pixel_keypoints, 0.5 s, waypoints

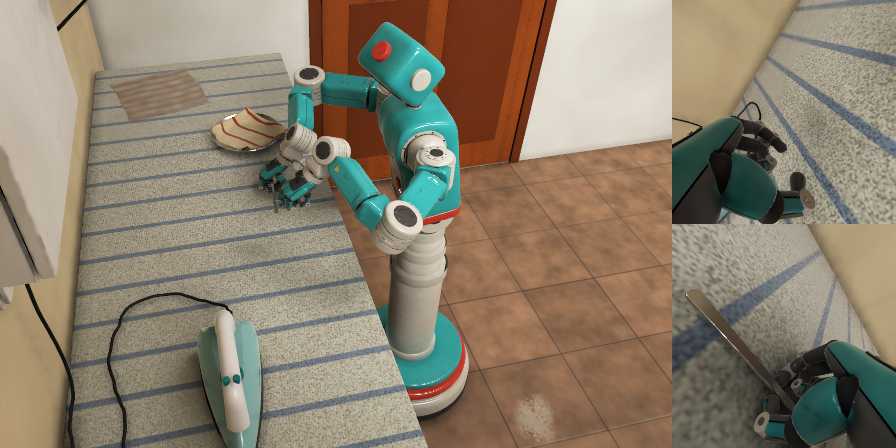R -161 -80 1590, 0 75 66, -98 11 -13, 5, tips 11 16 71, 12 34 72, 4 29 49, -6 27 43, -14 25 39. L -89 -34 1367, -1 75 66, 97 -15 18, 12, tips 11 -16 72, 11 -46 73, 4 -28 49, -6 -26 43, -14 -26 39. Camera 994, 1 -75 -66

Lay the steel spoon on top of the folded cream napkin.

R432389498439448498432449498t501509498i501494498m500500497r500500498l501500498 L456408500466474500450477500t500501500i500499500r500500500l500500500
